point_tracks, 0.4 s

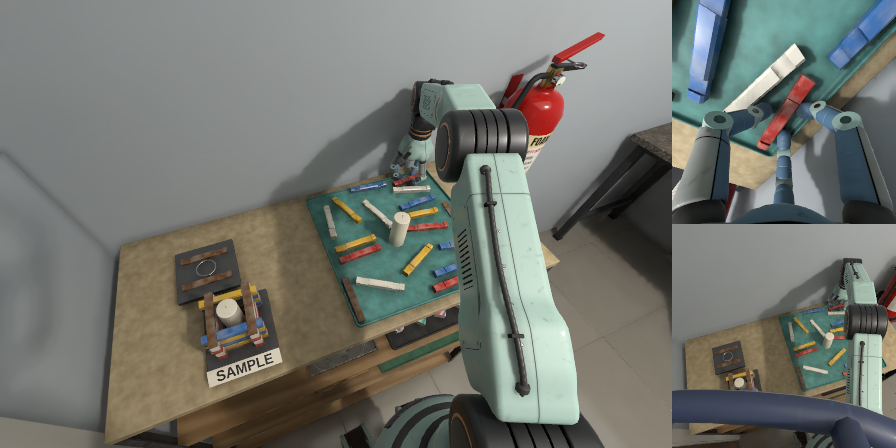R 223 -144 913, 0 63 78, -40 -71 58, 34, tips 0 -25 147, 22 13 147, -22 13 147. Base. Head -22 51. Camera 1533, 0 -63 -77
0: (416.2, 142.7, 0.820)
1: (412.8, 181.3, 0.898)
2: (403.3, 170.4, 0.929)
3: (0.000, -0.025, 0.147)
4: (0.022, 0.013, 0.147)
5: (-0.022, 0.013, 0.147)
base: (0.000, 0.000, 0.000)
head: (-0.378, 0.886)

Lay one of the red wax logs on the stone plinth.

0: (416.2, 142.7, 0.820)
1: (411.5, 179.7, 0.902)
2: (404.6, 171.9, 0.925)
3: (0.000, -0.016, 0.147)
4: (0.014, 0.009, 0.147)
5: (-0.014, 0.008, 0.147)
head: (-0.377, 0.885)
